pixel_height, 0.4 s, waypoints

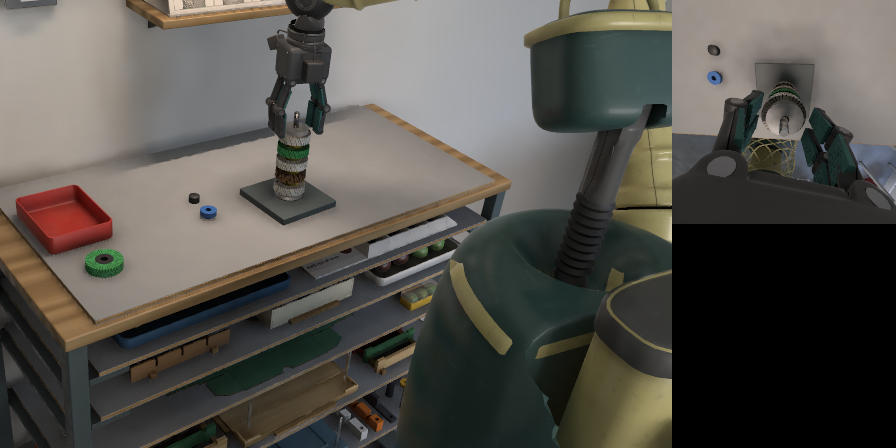R 2 585 1291, 0 100 0, 89 0 46, 62. Camera 756, 7 52 85, 99 -12 0

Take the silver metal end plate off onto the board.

R295120173
